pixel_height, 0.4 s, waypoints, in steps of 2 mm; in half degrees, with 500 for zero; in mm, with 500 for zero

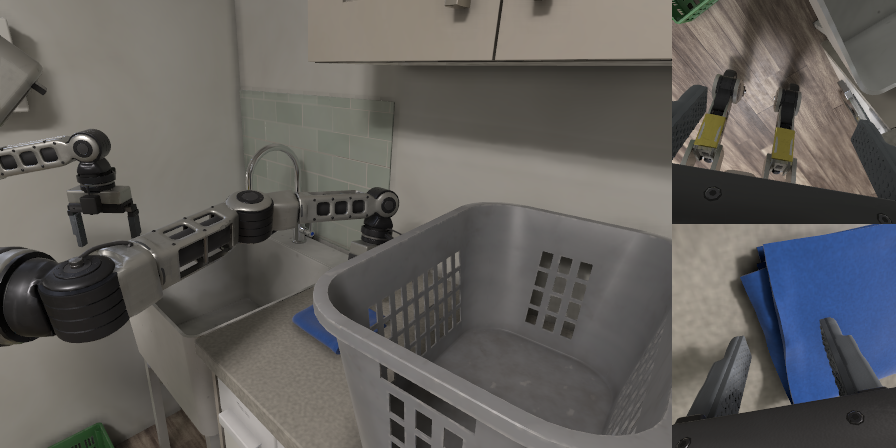R 75 470 799, -13 98 -18, -69 -22 -69, 54. L -493 356 817, 0 100 0, 100 0 -2, 110. Camera 1436, 0 36 93, 100 -1 0

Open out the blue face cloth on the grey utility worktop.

R364302471491501509500 L108240540
